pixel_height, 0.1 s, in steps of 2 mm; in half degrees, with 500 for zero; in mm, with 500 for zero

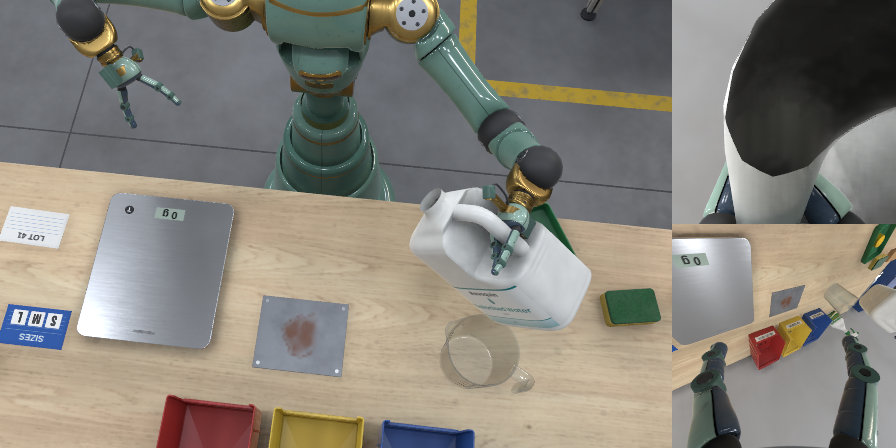R -299 845 517, 49 70 -51, 86 -50 14, 83, tips 0 -50 96, 0 49 97. L 208 778 236, -51 -3 -86, -48 84 26, 0, tips 0 -17 94, 0 -20 104. Camera 2046, 0 94 35, 100 0 0

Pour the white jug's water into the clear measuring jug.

R153111600 L504271633496488491500t500475471i500543484
